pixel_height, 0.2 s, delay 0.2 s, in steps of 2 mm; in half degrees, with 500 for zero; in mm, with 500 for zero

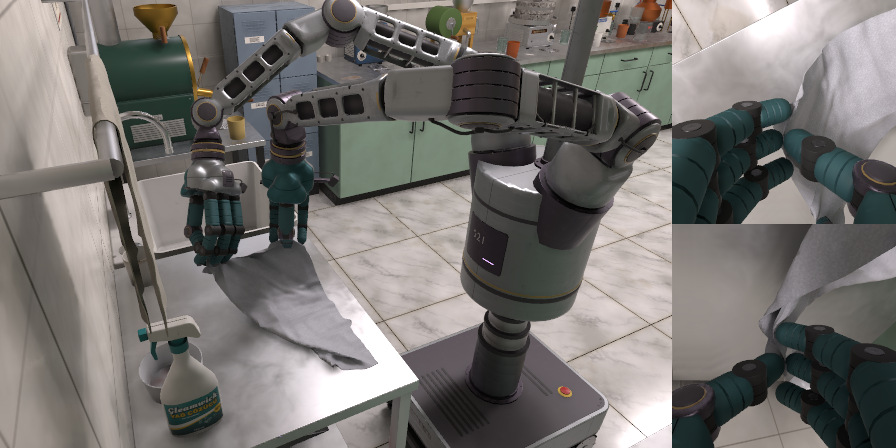R -315 682 982, 3 84 -55, 81 -34 -48, 0, tips 0 -14 231, 37 4 233, 0 13 236, -37 2 233. L -130 681 1062, -7 100 7, 2 7 -100, 0, tips 0 14 231, 37 -5 232, 0 -13 235, -37 -1 233. Camera 1695, 0 52 86, 100 0 0

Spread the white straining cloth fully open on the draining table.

R211232543506510492500t500507497i500500500m500490496r500500500 L298213544508512502500t500493497i500500501m500508497r500500500
